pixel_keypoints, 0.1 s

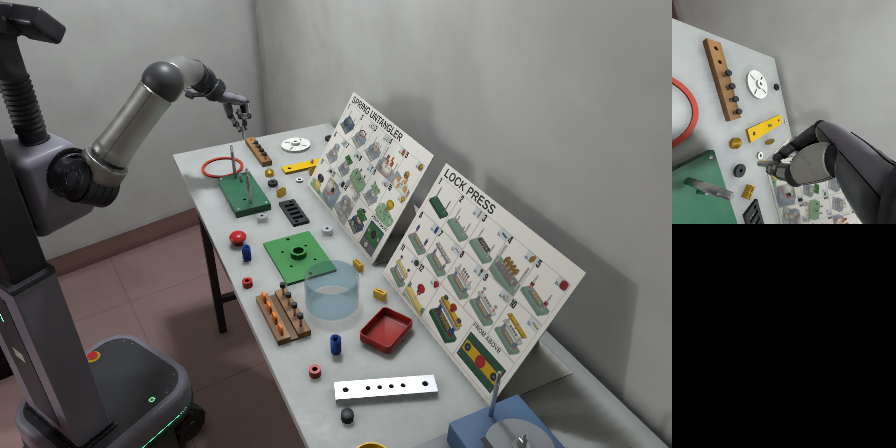R -268 -277 1677, 24 93 29, 78 -36 51, 0, tips 13 31 105, 14 47 106, 6 37 57, -8 35 51. Base. Camera 887, -2 -82 -57

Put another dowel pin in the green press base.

R394292500403356500409353500t501505499i501494498m500500501r500500500 B460467500
